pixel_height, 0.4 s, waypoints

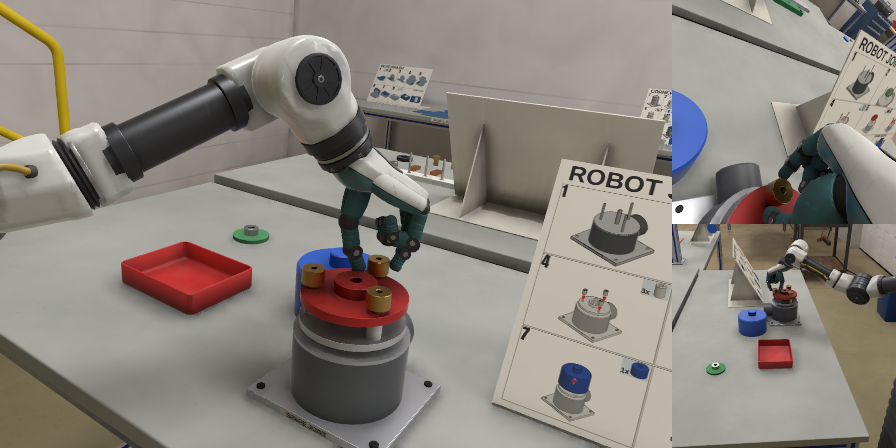R 65 236 557, 0 100 1, 95 0 33, 17, tips 15 25 124, 15 70 125, 6 44 69, -10 40 63, -21 39 57. Base. Camera 387, 3 33 94, 100 -8 0

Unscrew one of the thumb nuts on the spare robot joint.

R377260150500564501501t500499501i500500500m500500502r500500503l500500502 B500500500
